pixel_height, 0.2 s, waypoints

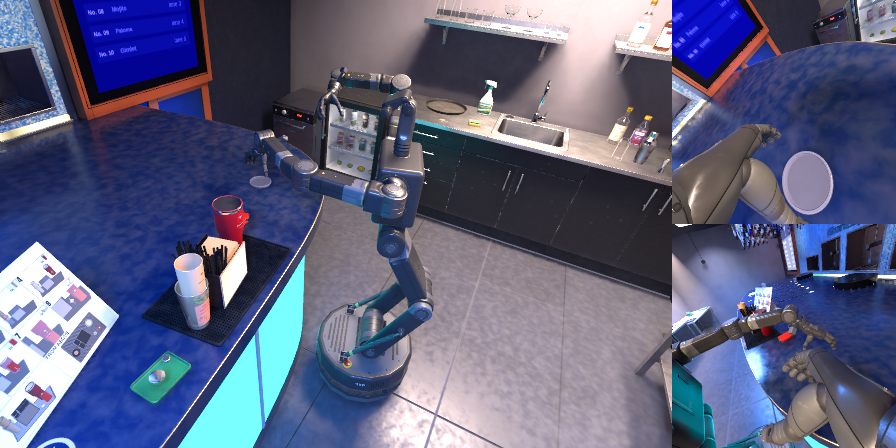R 31 651 1738, 36 64 -68, -89 1 -46, 81, tips 15 -1 125, 21 95 125, 3 95 126, -13 95 122, -28 95 107. L -289 874 1589, 1 100 0, 55 0 -84, 96, tips 15 20 118, 21 -114 119, 4 -114 121, -12 -115 117, -28 -110 98. Base. Camera 948, 4 59 81, 100 -7 0

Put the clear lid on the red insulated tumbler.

R332114298500500500499t500500500i500500500m500500500r500500500l500502500 L259172055500500501500t500500500i500500500m500499499r500499500l499497498 B500500500
